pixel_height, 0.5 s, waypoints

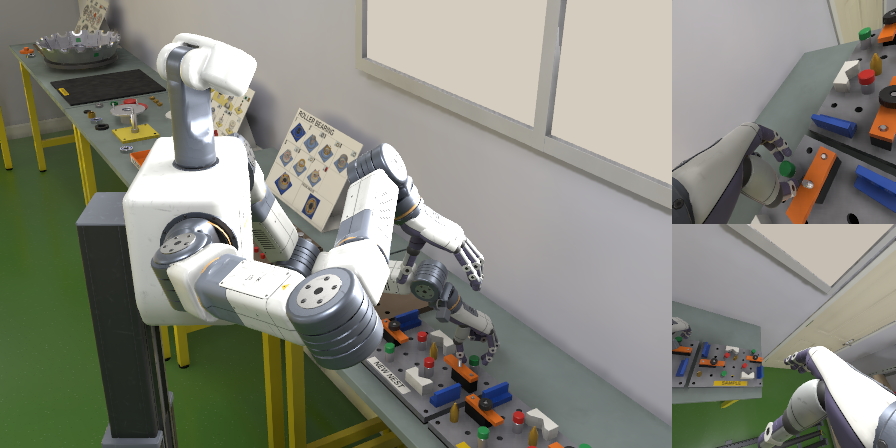R 164 672 1152, 0 100 0, 100 0 0, 96, tips 15 -12 123, 21 106 124, 4 106 125, -13 107 122, -28 104 102. L 305 1080 1491, 2 100 -2, -100 2 0, 32, tips 15 -24 124, 24 -70 125, 6 -71 126, -10 -41 62, -21 -39 56. Base. Camera 1126, 0 44 90, 100 1 0

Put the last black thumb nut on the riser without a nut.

Rt500500500 L469333075500500500512t500506500i500494500m500494500r500501503l500500504 B500500500
